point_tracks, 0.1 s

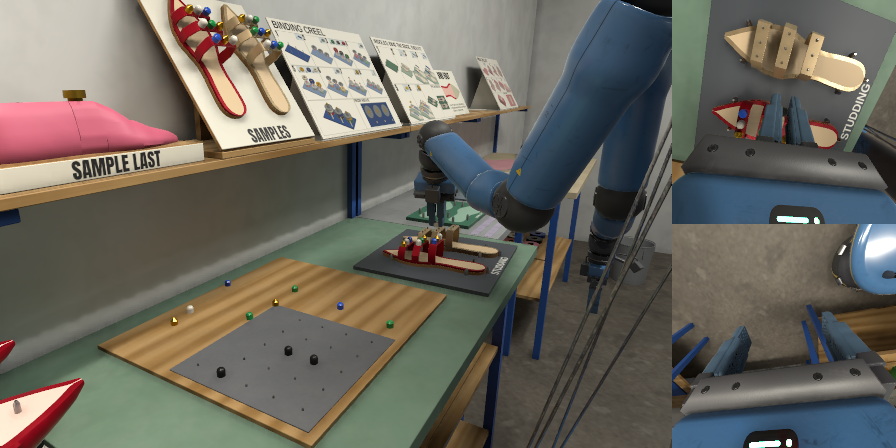R 747 225 1341, 0 96 28, -53 24 -81, 94. L 252 -11 1155, 14 82 56, 91 11 -39, 12. Base. Camera 1243, 0 -96 -28
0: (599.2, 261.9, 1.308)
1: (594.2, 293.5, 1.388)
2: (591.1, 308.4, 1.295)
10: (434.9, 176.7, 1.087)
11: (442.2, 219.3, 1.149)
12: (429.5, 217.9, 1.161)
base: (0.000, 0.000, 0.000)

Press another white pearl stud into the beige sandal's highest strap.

0: (599.2, 262.0, 1.308)
1: (594.2, 293.5, 1.388)
2: (591.1, 308.4, 1.295)
10: (445.0, 173.6, 1.117)
11: (450.4, 215.2, 1.179)
12: (442.6, 214.2, 1.188)
